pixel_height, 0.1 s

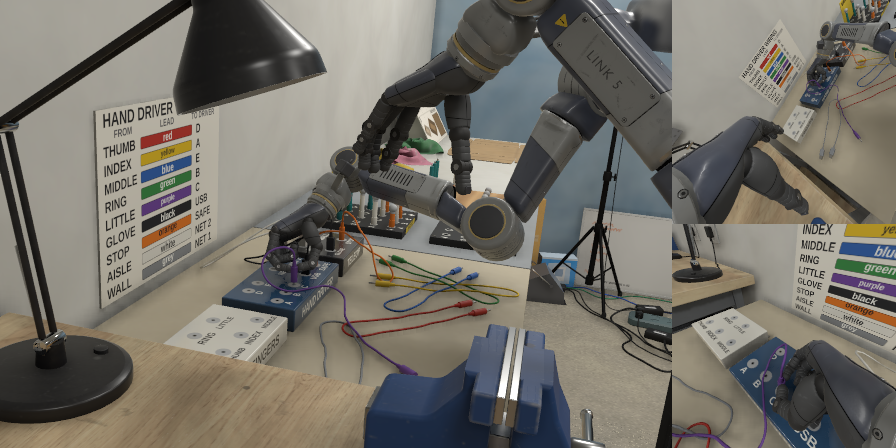R -49 440 1179, 8 83 -55, -99 1 -14, 1, tips 18 34 107, 19 55 109, 6 43 67, -10 40 60, -21 40 54. L 104 162 782, -5 100 -2, 70 2 -72, 96, tips 15 12 123, 21 -106 124, 4 -106 125, -13 -107 122, -28 -104 102. Base. Camera 500, 2 28 96, 100 -6 0

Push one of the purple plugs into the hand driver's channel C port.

R292274059500500500499t500508496i502490494m500500497r500500499l500500498 L419171338 B500500500
